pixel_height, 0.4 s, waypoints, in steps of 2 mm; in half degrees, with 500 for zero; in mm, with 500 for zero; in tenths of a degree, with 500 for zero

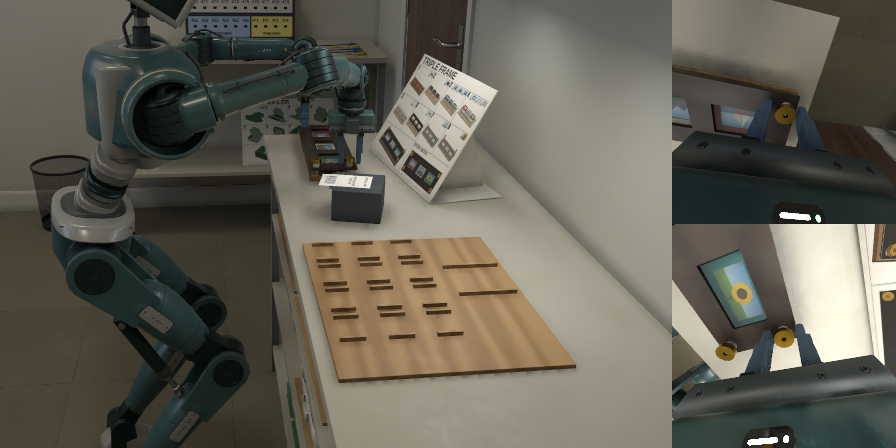R 51 658 1971, 0 100 0, 100 0 6, 32. L -73 660 2304, 0 100 0, -10 0 99, 34. Base. Camera 1513, 1 39 92, 100 -3 0

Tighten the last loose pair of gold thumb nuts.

R349158427500489500500 L304120426500489500497 B500500500
